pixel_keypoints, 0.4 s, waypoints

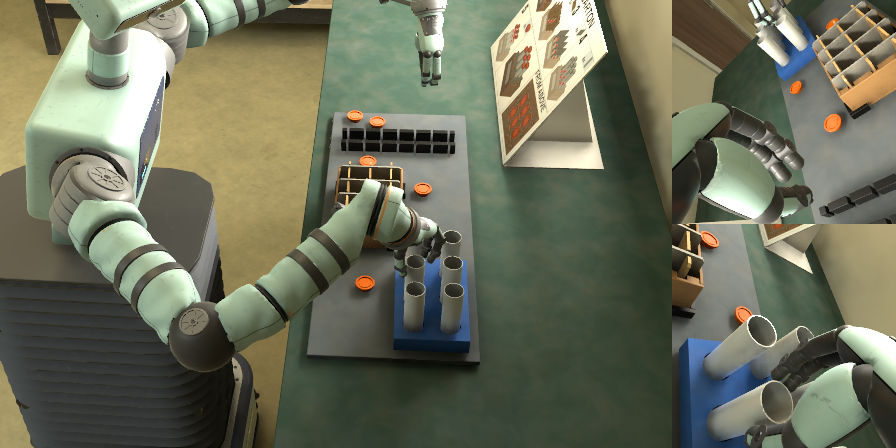R 124 61 1436, 2 73 68, 76 -45 47, 39, tips 13 13 104, 20 65 105, 5 66 105. L 168 -273 1711, 1 73 68, -20 -67 72, 12, tips 12 -27 104, 20 -52 105, 5 -52 105. Base. Camera 1146, -2 -73 -68

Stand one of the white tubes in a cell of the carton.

R581471500567567502589546498t501509501i499496501m498496501 L592195500586271501591288499t500500500i500499500m500500500 B500500500
